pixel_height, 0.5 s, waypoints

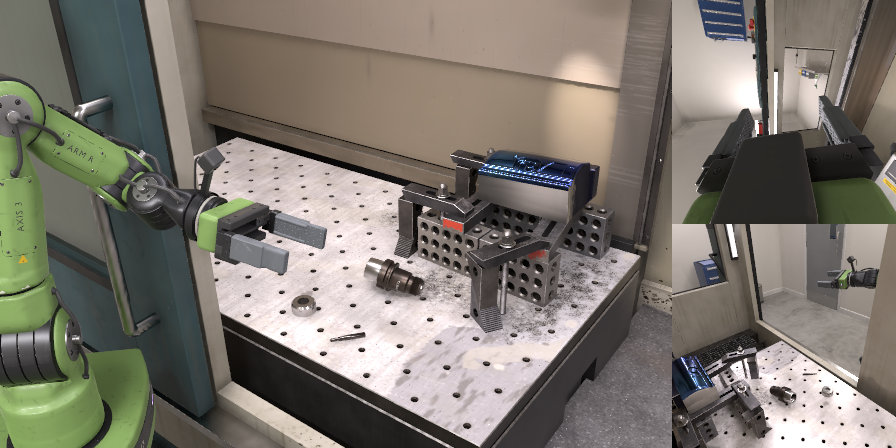R -75 461 779, 89 12 -45, 41 22 88, 94. Camera 838, -3 48 88, 100 6 0

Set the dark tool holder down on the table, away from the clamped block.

R317254362527494500460
